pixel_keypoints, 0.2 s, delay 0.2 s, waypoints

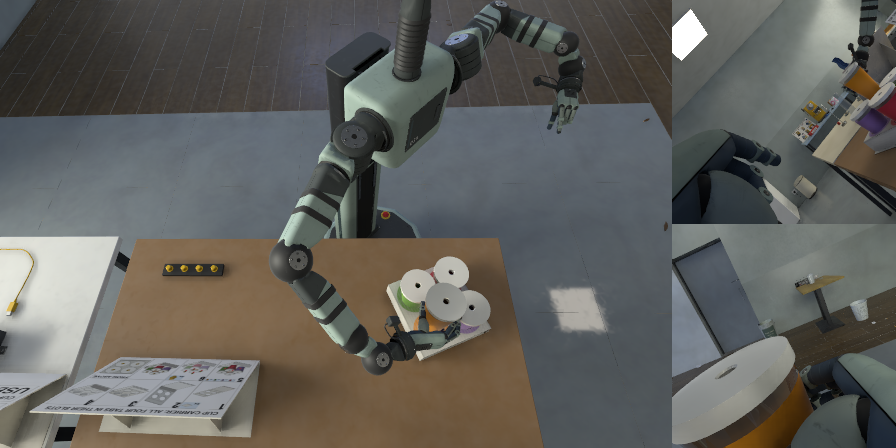R 256 217 886, 44 -61 66, 90 36 -26, 74, tips 11 -5 105, 17 83 106, 3 80 106, -11 78 102. L 659 -288 1092, -14 90 40, 25 -36 90, 61, tips 13 11 103, 13 -89 104, 6 -36 62, -8 -34 56. Base. Camera 1106, -5 -48 -87

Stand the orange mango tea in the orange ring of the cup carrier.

R586697540586626534615647538t504536500i500483503m501486499r500498500 L732294499712354497720359504t501499500m500500500r500500500 B500500500
